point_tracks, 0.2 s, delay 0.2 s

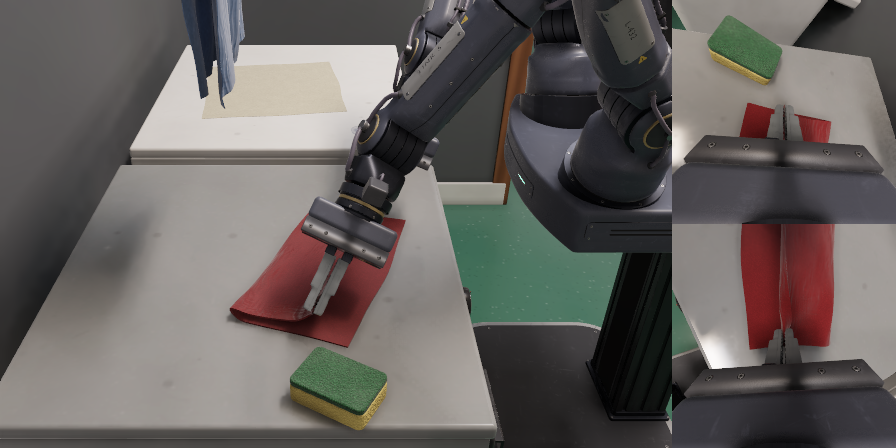R 60 -38 1049, -38 90 21, -92 -39 3, 4. L -25 98 840, -43 90 -10, -91 -42 3, 3. Camera 590, 0 -83 -55
0: (404.9, 125.7, 1.024)
1: (381.1, 201.1, 1.049)
2: (367.0, 195.2, 1.049)
10: (355.9, 215.2, 0.852)
11: (306.8, 298.5, 0.840)
12: (323.3, 306.3, 0.840)

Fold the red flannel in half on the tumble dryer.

0: (406.4, 128.7, 1.026)
1: (381.7, 203.4, 1.051)
2: (369.8, 198.5, 1.052)
10: (357.0, 218.8, 0.854)
11: (309.4, 302.6, 0.842)
12: (324.0, 309.5, 0.842)
